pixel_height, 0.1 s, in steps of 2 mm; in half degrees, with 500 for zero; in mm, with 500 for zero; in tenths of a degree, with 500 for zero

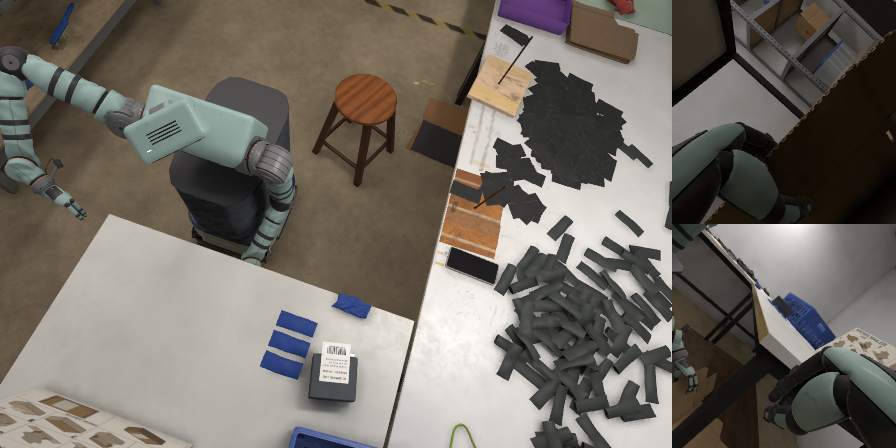R -678 1269 578, 34 90 -27, 70 -43 -57, 4, tips 13 31 105, 18 47 106, 4 48 106. L -306 1703 431, -35 86 -38, 58 51 63, 35, tips 13 -16 104, 18 -63 105, 3 -63 105. Base. Camera 1992, 9 91 41, 100 -10 0

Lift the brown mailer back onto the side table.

R080213361500500500501t500499500i500500500m500500500 L217297145500500500491t500495500i500503500m500505500
